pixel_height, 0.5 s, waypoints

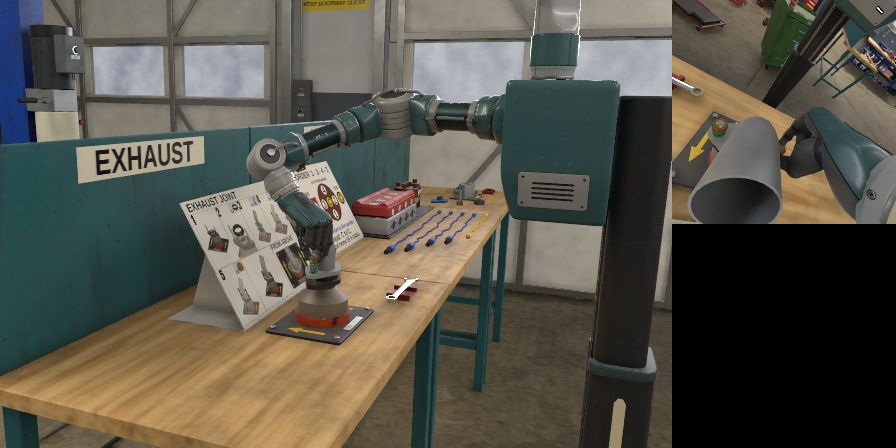R -40 325 1261, 1 100 10, 88 3 -47, 4, tips 15 33 124, 16 60 125, 7 44 65, -10 42 58, -22 41 53. Base. Camera 491, 0 20 98, 100 -2 0

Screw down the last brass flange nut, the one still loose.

R313255165499423493506t500495500i499504500m500500502r500500502l500499502 B500500500
